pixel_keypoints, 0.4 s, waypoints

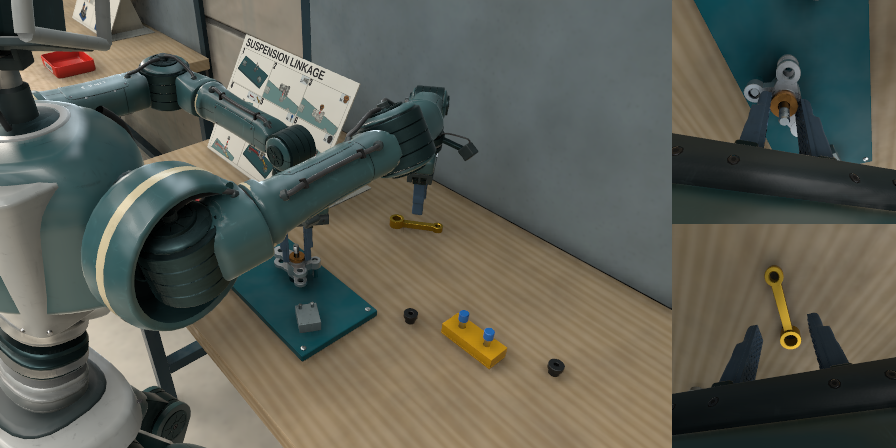R 168 -47 1117, 1 81 58, -25 57 -79, 48. L -69 51 980, 0 81 59, -99 8 -11, 27. Base. Camera 687, -1 -81 -59

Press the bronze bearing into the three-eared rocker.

R587385500 L457454498454540499465539496 B500500500
